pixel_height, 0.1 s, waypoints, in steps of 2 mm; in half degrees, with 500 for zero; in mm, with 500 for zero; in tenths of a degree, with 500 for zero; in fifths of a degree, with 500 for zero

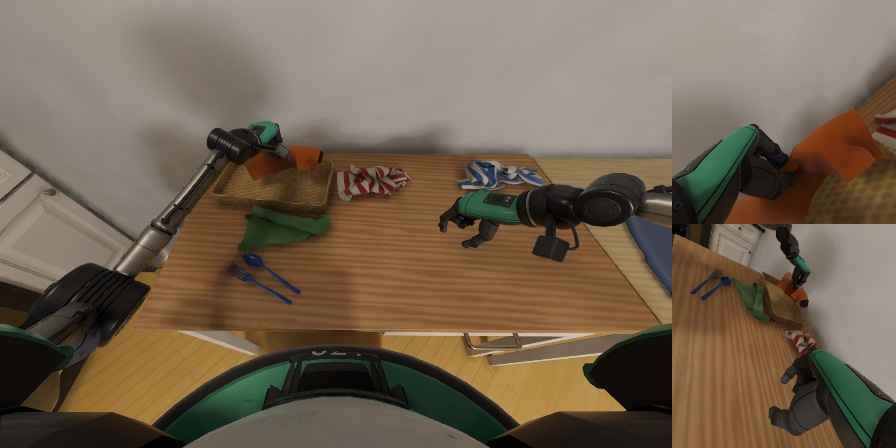R 255 404 257, -2 100 3, -71 -3 71, 22, tips 15 21 124, 15 73 126, 6 43 74, -10 40 66, -21 39 59. L -169 416 560, 8 91 40, -17 41 -90, 2, tips 17 -35 125, 20 -53 126, 4 -51 126, -12 -47 121, -28 -49 110. Base. Head 0 52. Camera 1376, 0 82 58, 100 0 0

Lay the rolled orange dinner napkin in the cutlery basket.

R455234486501499500501t500499500i500500500m500500500l500500500 L277143476501500500498t500477491i500516494m500508496r500502500l500500500 B500500500 E505497
